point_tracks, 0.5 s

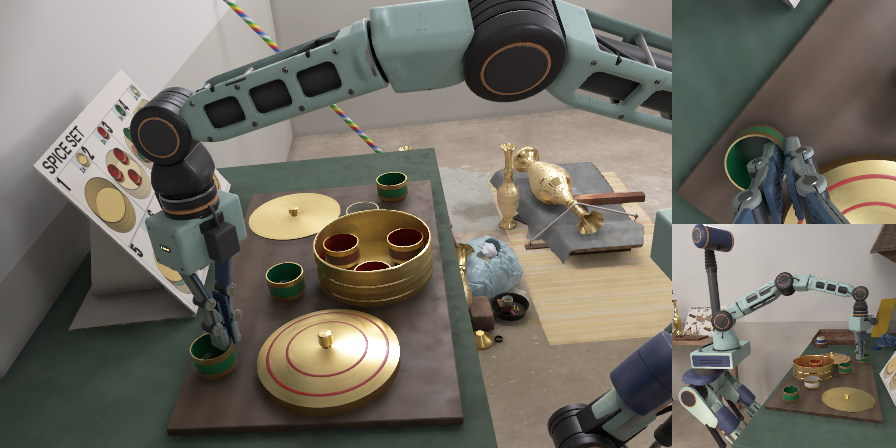R -142 137 829, 12 86 49, 62 -45 64, 5. Camera 567, -12 -86 -50
0: (202.7, 251.2, 0.770)
1: (216.1, 335.9, 0.821)
2: (230.3, 325.0, 0.837)

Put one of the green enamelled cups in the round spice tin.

0: (197.2, 230.7, 0.756)
1: (212.5, 317.0, 0.809)
2: (224.2, 308.4, 0.822)
